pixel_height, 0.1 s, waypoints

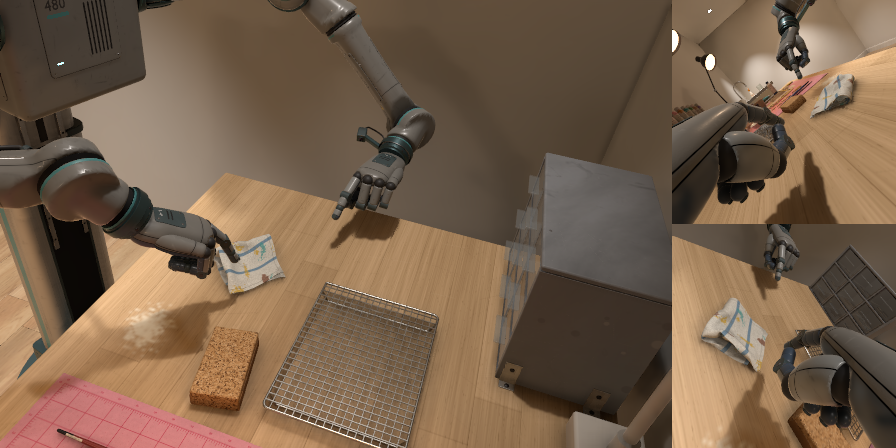R -156 530 561, 7 100 2, 93 -7 35, 0, tips 33 78 95, 29 110 116, 5 29 74, -8 26 68, -19 29 64. L 84 572 781, -24 87 -44, 39 50 77, 0, tips 32 -78 94, 29 -110 116, 5 -29 74, -8 -26 68, -19 -29 65. Camera 603, 5 60 80, 100 -9 0

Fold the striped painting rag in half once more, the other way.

R193271079499507502500t500500500i500500500m500500500r500500500l501500500 L353218033501500499500t501499500i499501500m500500500r500500500l501500500
